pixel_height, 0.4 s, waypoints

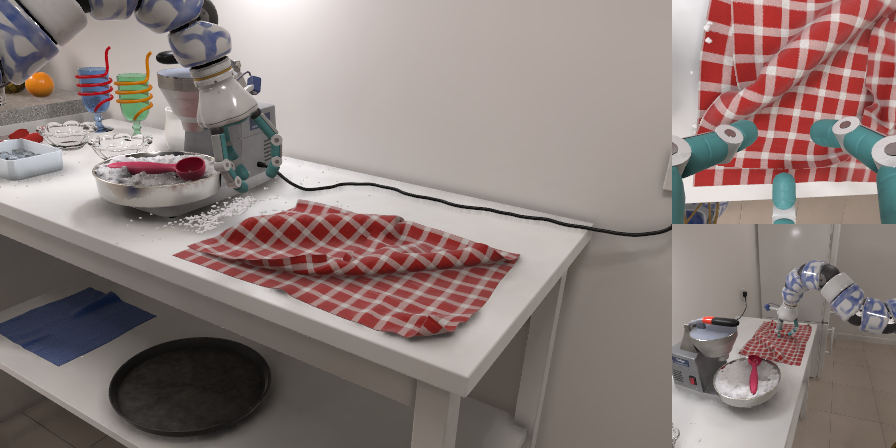R -122 282 927, 31 95 7, 56 -12 -82, 44, tips 0 -30 146, 26 15 147, -26 15 147. Camera 406, 1 36 93, 100 -3 0

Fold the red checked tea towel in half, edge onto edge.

R353193093502537532501t500500500i500500500m499500500
